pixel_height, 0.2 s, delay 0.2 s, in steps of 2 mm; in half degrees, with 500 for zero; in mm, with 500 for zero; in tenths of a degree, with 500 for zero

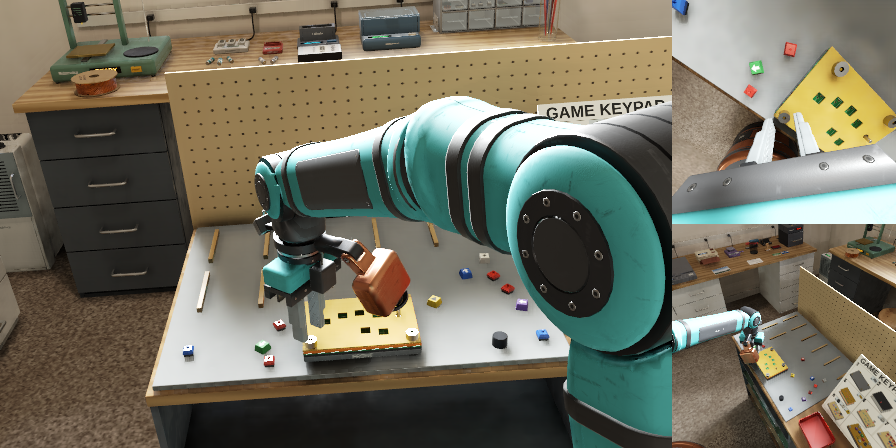R -77 604 795, 0 100 0, 59 0 81, 28. Base. Camera 1412, -3 49 87, 100 6 0

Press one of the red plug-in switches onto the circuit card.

R299317405501460500500 B500500500
